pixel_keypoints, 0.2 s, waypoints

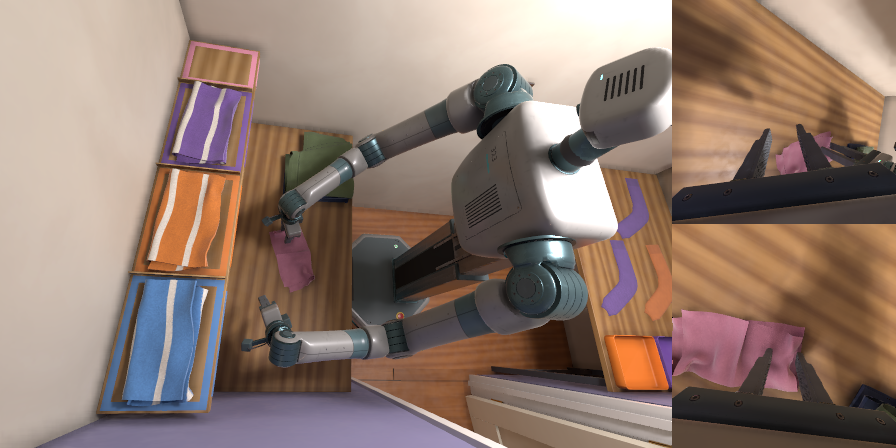R -193 41 1231, -22 40 89, -32 -89 32, 43. L -227 265 1024, -39 -16 91, -22 -94 -27, 46. Base. Camera 1202, 17 -34 -92

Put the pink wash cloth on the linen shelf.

R452497504 L437646500 B500500500
